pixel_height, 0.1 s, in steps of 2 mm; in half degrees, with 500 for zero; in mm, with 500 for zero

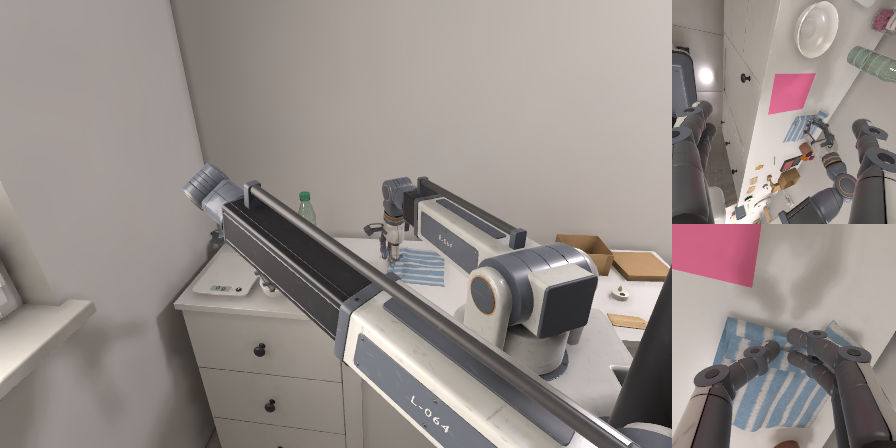R 129 630 1000, -5 97 23, -20 -24 95, 5, tips 0 -12 145, 12 10 146, -12 10 146. L -154 439 728, 29 83 47, -8 -47 88, 126, tips 0 75 145, 12 -74 147, -12 -74 147. Camera 1478, -2 46 89, 100 5 0

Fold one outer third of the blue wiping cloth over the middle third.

R389257421500500500501t500500500i500500500m500500500 L274253519
